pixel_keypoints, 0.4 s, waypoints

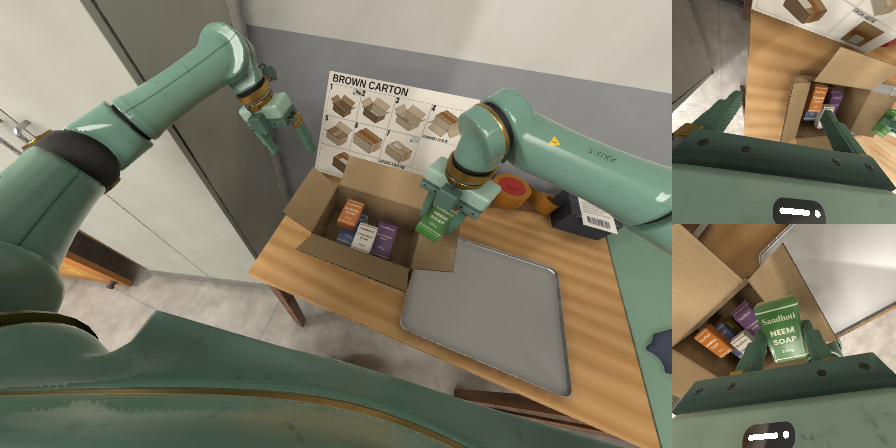R 213 -10 482, 1 57 82, 70 58 -41, 49. L -109 -186 566, 37 52 77, 85 14 -50, 110. Base. Camera 583, 0 -55 -83

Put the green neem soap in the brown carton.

R585401580556459548581470583 L424317500476384500436386500 B500500500
